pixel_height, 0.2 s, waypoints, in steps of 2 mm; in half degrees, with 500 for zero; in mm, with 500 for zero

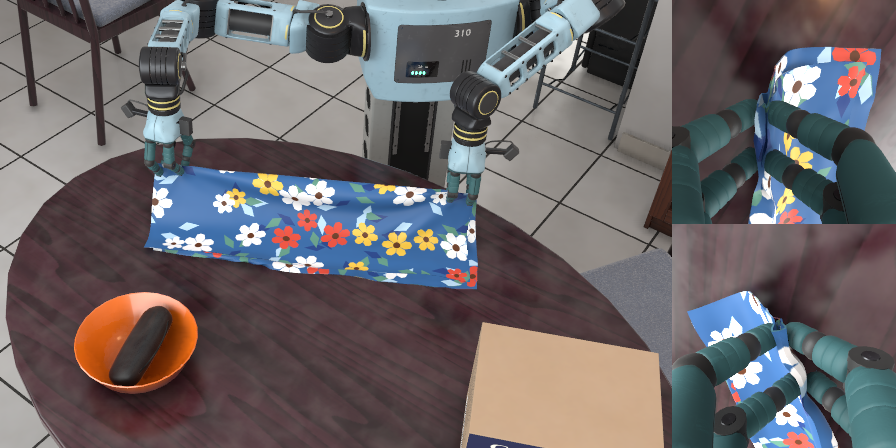R -294 1127 1309, -1 99 -13, 37 13 92, 0, tips 18 -9 130, 19 7 131, -19 22 129, -19 7 127. L 259 1127 1236, -2 99 -15, -9 -15 -98, 0, tips 18 -4 128, 19 -21 129, -19 -22 129, -19 -7 126. Camera 1981, 2 69 72, 100 -2 0

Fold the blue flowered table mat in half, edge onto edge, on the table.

R160163449491507501500t501531479i500457462m500461476r500533466 L460197449489501502499t500475480i500541475m500541476r500469470
